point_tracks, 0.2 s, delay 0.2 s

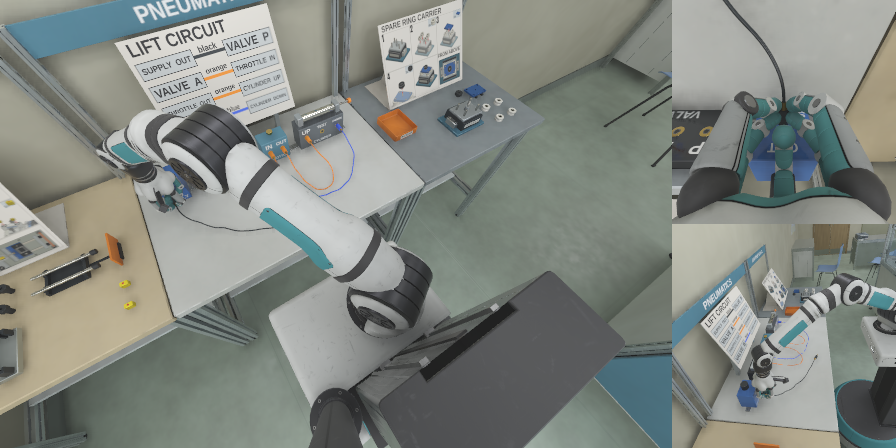R -519 -75 856, -8 38 92, -92 -39 9, 17, tips 0 -18 147, 18 -6 147, 7 7 145, 12 -17 93, -10 -5 146. Base. Camera 772, 0 -49 -87
0: (151.2, 179.3, 0.746)
1: (177.0, 201.7, 0.855)
2: (167.0, 197.3, 0.858)
3: (0.000, -0.018, 0.147)
4: (0.018, -0.006, 0.147)
5: (0.007, 0.007, 0.145)
6: (0.012, -0.017, 0.093)
7: (-0.010, -0.005, 0.146)
base: (0.000, 0.000, 0.000)

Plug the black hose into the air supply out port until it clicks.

0: (149.9, 177.1, 0.749)
1: (175.6, 199.2, 0.858)
2: (166.6, 195.2, 0.861)
3: (0.000, -0.019, 0.147)
5: (-0.004, -0.003, 0.136)
7: (0.002, 0.002, 0.138)
